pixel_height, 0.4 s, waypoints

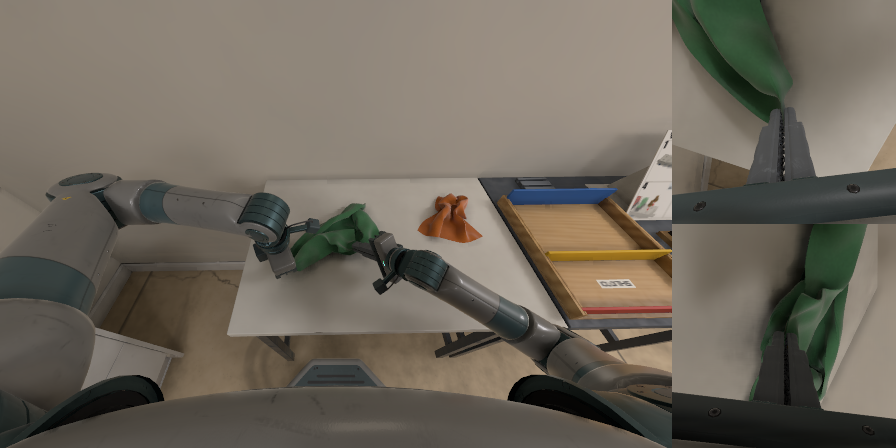R 67 601 375, -48 63 62, -38 -78 50, 2. L -141 559 283, -7 99 13, 42 14 -90, 3. Base. Head 0 52. Camera 627, 0 79 61, 100 0 0

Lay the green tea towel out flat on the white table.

R356248022500498501498 L284270064500498499502 B500500500 E500500
